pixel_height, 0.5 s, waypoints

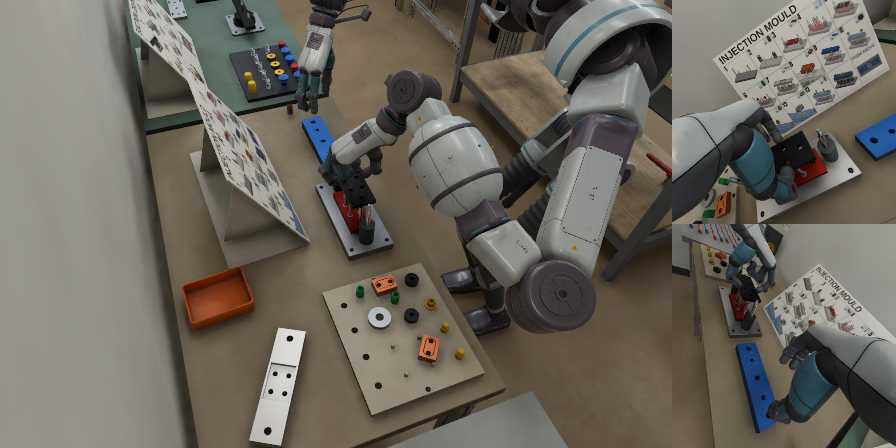R -47 745 1072, -1 100 1, -43 0 -90, 71, tips 21 12 153, 34 103 155, 9 104 155. L 37 768 785, 1 100 5, 94 -3 34, 28, tips 24 -25 138, 25 -92 139, 9 -56 78. Base. Camera 885, 0 76 65, 100 0 0

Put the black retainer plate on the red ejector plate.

R317095141500499500501t500500500i500500500m500500500 L351182107500500500486t502478492i503521491m500500500 B500500500
